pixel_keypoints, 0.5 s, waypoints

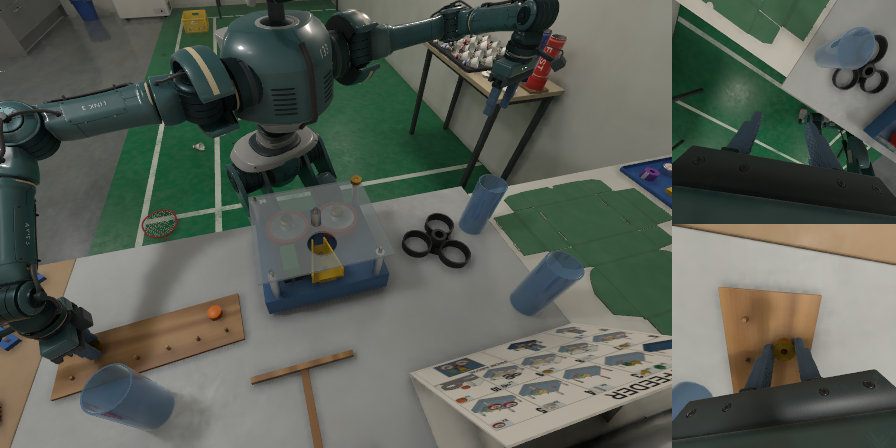R -526 263 648, -1 66 75, -59 -61 52, 29. L 429 -313 805, -1 65 76, -81 43 -39, 60. Base. Camera 693, 1 -65 -76

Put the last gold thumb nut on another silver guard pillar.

R207638464250687472247662467 L679252500 B500500500
